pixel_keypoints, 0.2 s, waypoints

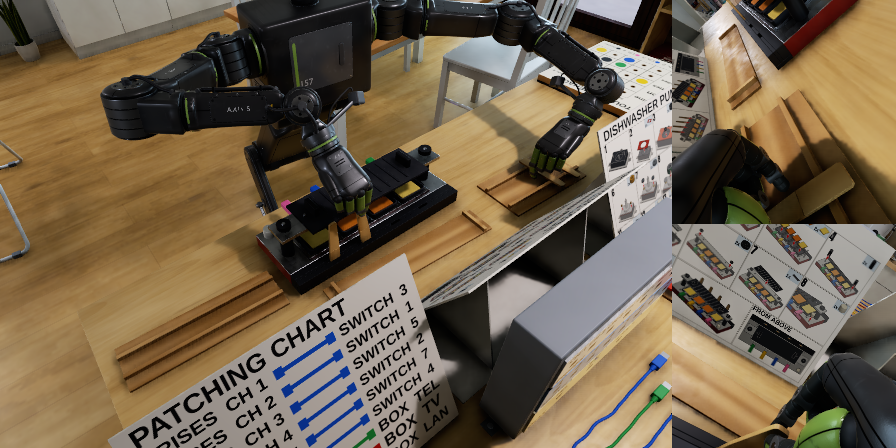R 44 -28 901, 16 65 74, 57 56 -61, 0, tips 16 38 124, 16 53 126, 7 45 63, -10 43 56, -22 42 51. L 502 -132 1137, 4 70 71, 84 -42 35, 23, tips 15 -20 124, 15 -73 126, 7 -43 74, -10 -40 66, -22 -40 59. Base. Camera 767, -5 -70 -71

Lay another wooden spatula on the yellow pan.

R520401514522471507528479507t503512496i502487495m500500500r500500500l500500500 L718356500709414499699422501t500496500i500504500m500500500r500500500l501500499 B500500500
